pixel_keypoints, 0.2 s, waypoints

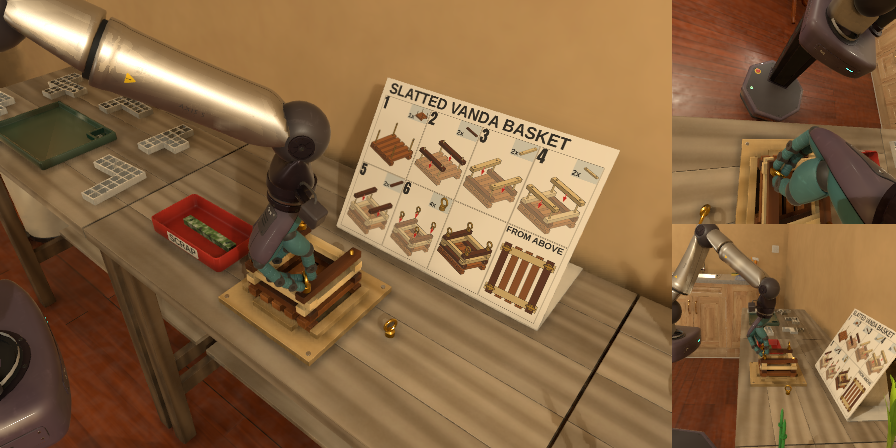R -51 79 807, 43 61 67, -86 49 11, 5, tips 15 34 124, 24 55 125, 6 54 127, -10 42 56, -22 42 51. Base. Camera 672, -1 -79 -61

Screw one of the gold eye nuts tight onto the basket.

R428515483475565501457589495t500494500i500508500m499509499r500500501l500500500 B500500500
